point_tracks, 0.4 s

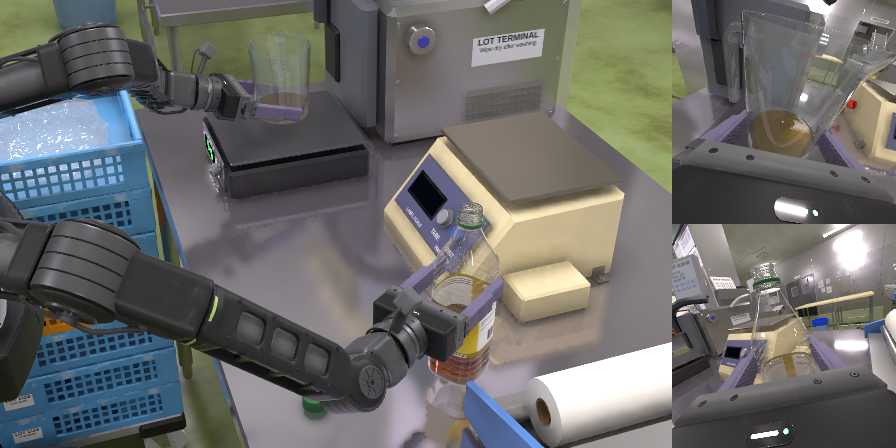R 179 74 1231, 62 -44 65, 79 33 -52, 79. L -102 -240 1771, 88 4 48, 40 50 -77, 107. Camera 895, -1 -84 -55
0: (416.7, 322.2, 1.153)
1: (435.4, 264.5, 1.257)
2: (497.5, 290.6, 1.205)
10: (226.3, 94.6, 1.713)
11: (295.0, 114.3, 1.722)
12: (272.1, 88.9, 1.820)

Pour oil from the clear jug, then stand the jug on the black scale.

0: (416.7, 322.3, 1.153)
1: (436.5, 265.0, 1.256)
2: (496.4, 290.2, 1.206)
10: (226.1, 98.0, 1.716)
11: (293.8, 116.5, 1.729)
12: (272.7, 92.9, 1.819)
